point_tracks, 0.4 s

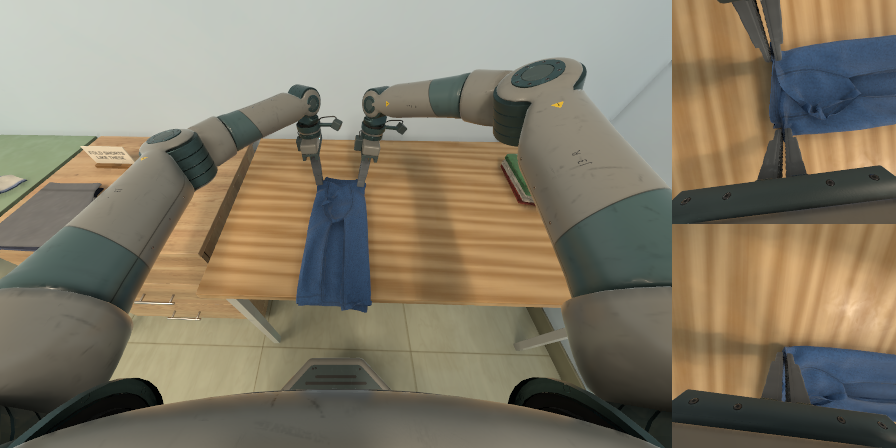R 87 -147 782, -10 68 73, -5 73 -68, 6. L -58 -154 786, 10 67 73, -5 74 -67, 6. Base. Head 0 52. Camera 574, 0 -62 -79
0: (367.1, 149.4, 0.695)
1: (359.8, 178.7, 0.791)
2: (360.0, 183.2, 0.773)
10: (312.3, 147.8, 0.698)
11: (318.1, 181.4, 0.778)
12: (318.8, 177.0, 0.795)
base: (0.000, 0.000, 0.000)
head: (-0.001, 0.901)

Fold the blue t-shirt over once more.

0: (369.6, 146.4, 0.625)
1: (361.1, 176.8, 0.726)
2: (361.3, 182.4, 0.709)
10: (308.9, 144.9, 0.629)
11: (315.7, 180.7, 0.714)
12: (316.5, 175.1, 0.731)
